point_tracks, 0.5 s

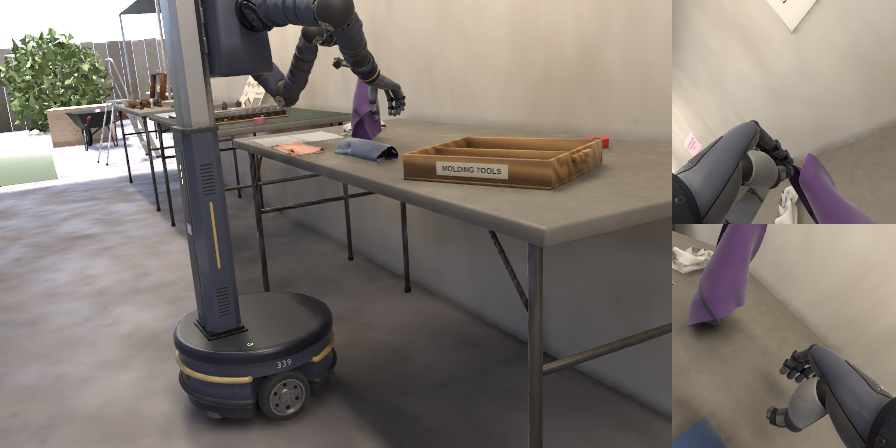R 147 -334 1960, 13 91 39, 71 -36 61, 51, tips 15 14 124, 21 79 125, 4 80 126, -12 80 121, -27 82 109. L 84 -561 2152, 49 59 64, -46 80 -38, 0, tips 13 -39 125, 20 -52 126, 4 -51 125, -12 -47 122, -28 -49 109. Base. Camera 1086, -8 -97 -25
0: (379.4, 73.4, 1.914)
1: (375.7, 116.0, 1.939)
2: (391.1, 110.1, 1.982)
3: (0.015, 0.014, 0.124)
4: (0.021, 0.079, 0.125)
5: (0.004, 0.080, 0.126)
6: (-0.012, 0.080, 0.121)
7: (-0.027, 0.082, 0.109)
10: (342.7, 26.4, 2.075)
11: (358.8, 56.7, 2.148)
12: (361.5, 52.5, 2.156)
13: (0.013, -0.039, 0.125)
14: (0.020, -0.052, 0.126)
15: (0.004, -0.051, 0.125)
16: (-0.012, -0.047, 0.122)
17: (-0.028, -0.049, 0.109)
base: (0.000, 0.000, 0.000)

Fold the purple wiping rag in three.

0: (379.4, 73.3, 1.914)
1: (375.6, 116.0, 1.939)
2: (391.1, 110.1, 1.982)
3: (0.016, 0.014, 0.124)
4: (0.021, 0.080, 0.125)
7: (-0.027, 0.083, 0.109)
10: (346.1, 34.5, 2.107)
11: (360.1, 65.7, 2.178)
12: (362.9, 61.9, 2.187)
13: (0.016, -0.061, 0.117)
14: (0.020, -0.039, 0.121)
15: (0.004, -0.045, 0.122)
